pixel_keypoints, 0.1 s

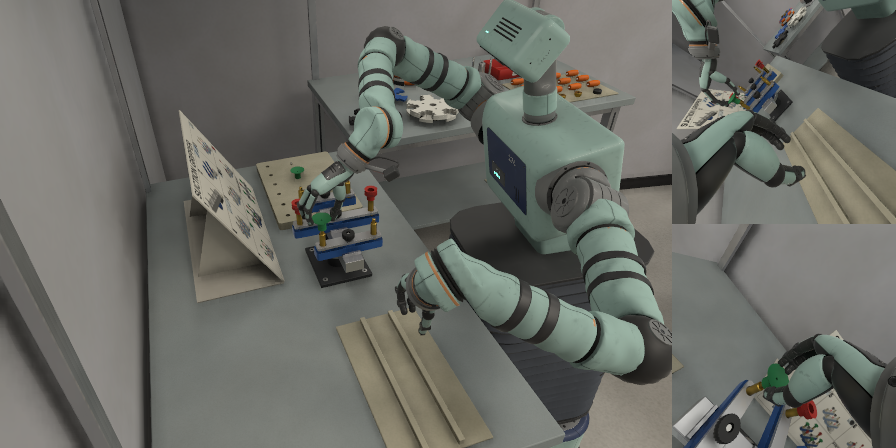R -26 -13 998, -11 80 59, -92 14 -36, 33, tips 13 18 105, 17 65 105, 2 63 106. L 129 151 829, 3 81 58, 31 55 -78, 36, tips 13 -15 104, 18 -64 105, 3 -63 105. Base. Camera 750, -3 -81 -58

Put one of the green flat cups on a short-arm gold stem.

R492410502494488499476491505t500505499i500498500m500497499 L583553500587658498570620502t500500500
